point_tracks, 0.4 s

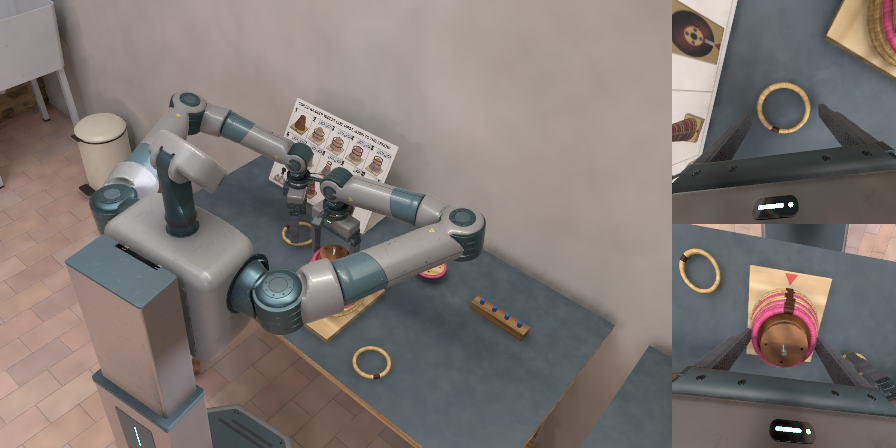R -6 96 1774, -4 75 67, -74 -47 48, 121. L -117 3 2036, -4 74 67, -14 66 -74, 126. Base. Camera 1410, 4 -74 -67
0: (334.4, 225.6, 1.694)
1: (352.0, 271.1, 1.740)
2: (314.0, 245.7, 1.808)
10: (297.7, 194.3, 1.956)
11: (293.4, 239.5, 1.982)
12: (301.8, 208.9, 2.090)
base: (0.000, 0.000, 0.000)

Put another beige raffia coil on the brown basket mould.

0: (334.7, 225.6, 1.695)
1: (353.3, 271.8, 1.740)
2: (313.3, 245.0, 1.811)
10: (297.7, 201.0, 1.973)
11: (293.5, 245.7, 1.999)
12: (301.8, 215.1, 2.107)
